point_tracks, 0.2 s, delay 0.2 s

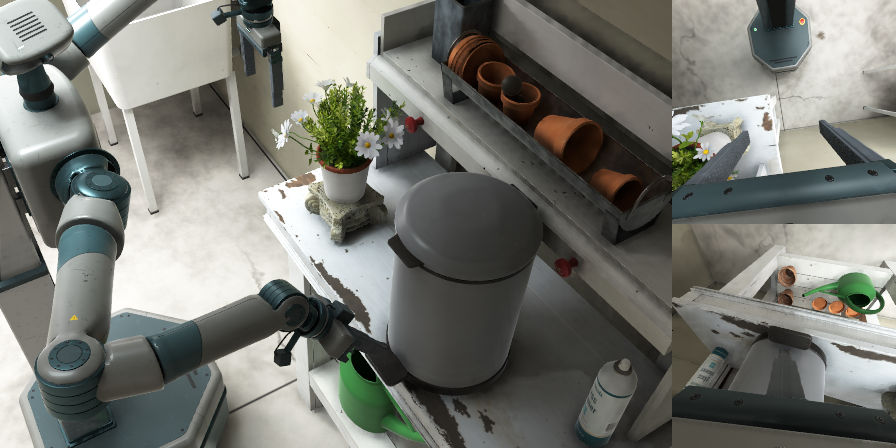R 79 235 1417, 65 39 66, -44 -51 74, 0. L -166 -317 1726, 0 69 72, -51 -62 60, 128. Camera 1280, 0 -69 -72
0: (335.9, 329.2, 1.338)
1: (379.8, 351.6, 1.410)
2: (374.6, 344.9, 1.424)
10: (258.5, 38.5, 1.640)
11: (248.3, 68.1, 1.770)
12: (277.4, 101.1, 1.682)

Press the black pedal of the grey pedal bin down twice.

0: (340.9, 339.2, 1.370)
1: (383.5, 360.8, 1.441)
2: (378.3, 354.0, 1.457)
10: (258.9, 38.7, 1.640)
11: (248.6, 68.2, 1.771)
12: (277.7, 101.2, 1.682)
